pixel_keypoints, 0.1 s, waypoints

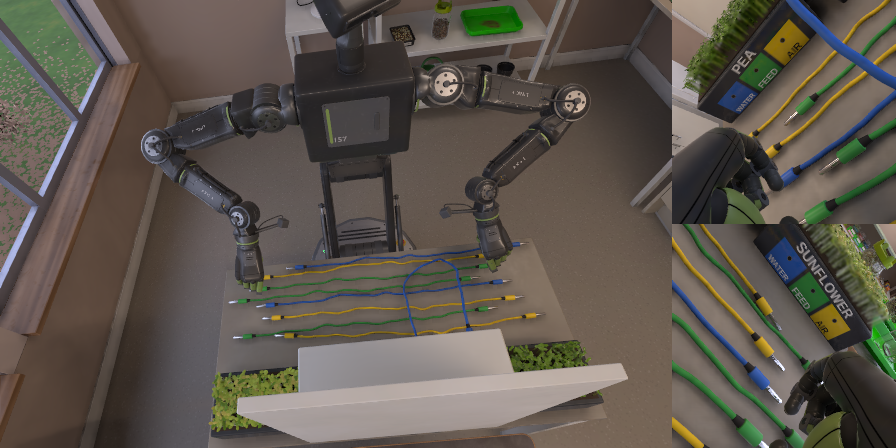R -229 172 1097, -10 58 81, 18 81 -56, 12, tips 17 28 107, 17 67 108, 6 44 74, -10 41 66, -22 39 59. L 434 102 1068, 29 52 81, -14 -81 57, 13, tips 17 -28 107, 17 -66 108, 7 -44 74, -10 -40 66, -21 -39 59. Base. Camera 1035, -10 -55 -83

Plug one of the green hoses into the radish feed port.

R420557514422583509424594514t500500500i500500500m500500499r500500500l501500500 L650526509645548508649559513t500500500i500500500m500500499r500500499l501500499 B501500499
